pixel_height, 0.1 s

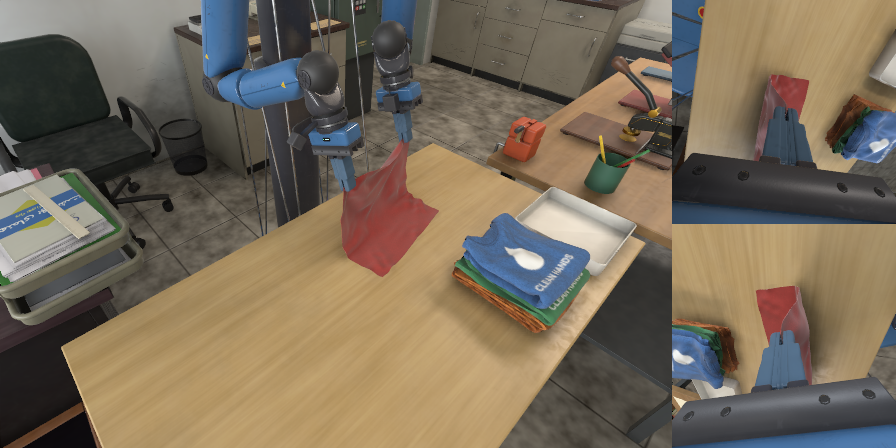R 26 469 655, 26 95 -18, -77 31 56, 2. L 174 469 856, 25 95 -18, 76 -31 -56, 2. Base. Camera 650, 0 66 75, 100 0 0

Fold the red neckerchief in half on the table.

R337187158504500506499 L395141158504500506498 B500500500
